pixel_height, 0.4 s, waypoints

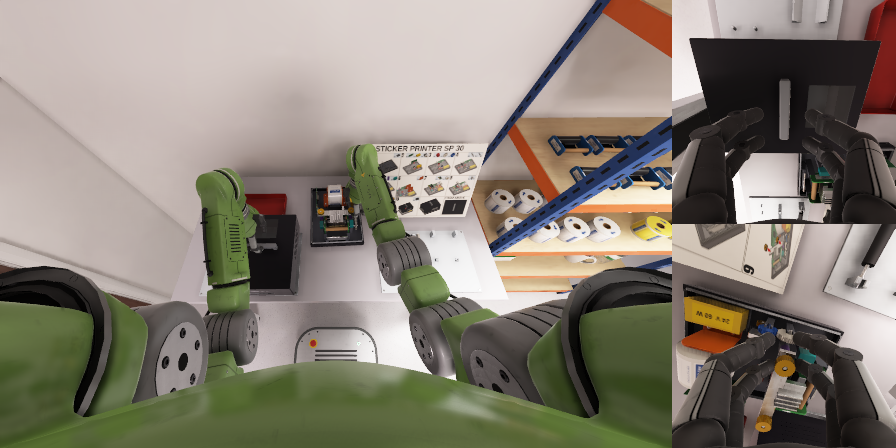R 75 711 477, 0 100 0, 36 0 -93, 19, tips 18 -17 147, 18 18 147, -18 19 148, -18 -18 148. L -253 640 313, 0 100 0, 0 0 100, 46, tips 18 31 147, 18 -31 146, -18 -31 147, -18 31 146. Base. Head 0 60. Camera 822, 0 87 50, 100 0 0

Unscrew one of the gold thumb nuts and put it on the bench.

R355208107500500500485t500508500i500492500m500495499r500502499 L255238182500500500501t500500500i500499500m500499500r500500500 B500500500
